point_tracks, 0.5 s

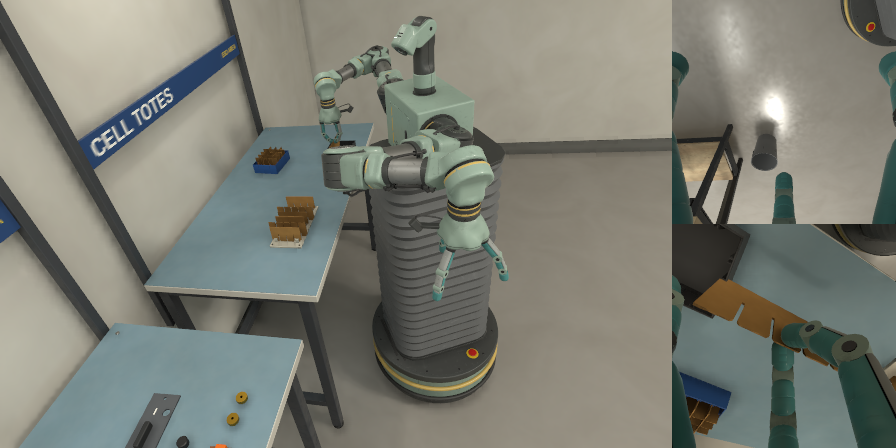R -9 -353 1784, 14 79 59, -24 61 -76, 51, tips 0 -87 145, 8 2 145, -5 2 145. L 257 98 873, 14 79 59, -24 -55 80, 142, tips 0 82 147, 71 -41 147, -71 -41 147. Base. Camera 934, -14 -79 -59
0: (328.5, 112.0, 1.712)
1: (334.8, 135.2, 1.810)
2: (330.6, 143.0, 1.757)
3: (0.000, -0.087, 0.145)
4: (0.008, 0.002, 0.145)
5: (-0.005, 0.002, 0.145)
10: (462.1, 224.3, 0.801)
11: (442.6, 246.8, 0.937)
12: (480.2, 297.7, 0.808)
13: (0.000, 0.082, 0.147)
14: (0.071, -0.041, 0.147)
15: (-0.071, -0.041, 0.147)
base: (0.000, 0.000, 0.000)

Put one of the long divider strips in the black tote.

0: (337.7, 100.2, 1.818)
1: (343.2, 122.9, 1.915)
2: (339.6, 129.5, 1.863)
4: (-0.003, -0.001, 0.140)
5: (0.007, 0.002, 0.139)
10: (462.1, 224.2, 0.802)
11: (442.6, 246.7, 0.937)
12: (480.2, 297.6, 0.808)
